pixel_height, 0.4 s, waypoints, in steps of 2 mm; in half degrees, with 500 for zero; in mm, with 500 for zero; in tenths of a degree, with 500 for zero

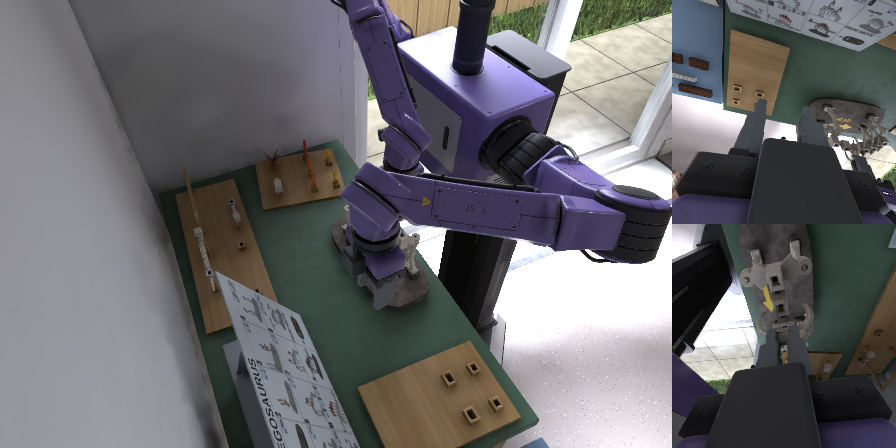R 89 789 777, -8 98 16, -88 1 -48, 13. L 34 672 471, 0 100 0, -46 0 89, 40. Base. Camera 1822, -3 74 68, 100 4 0

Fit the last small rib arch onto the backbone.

R391204515500500500487 L373288575500500500500 B500500501
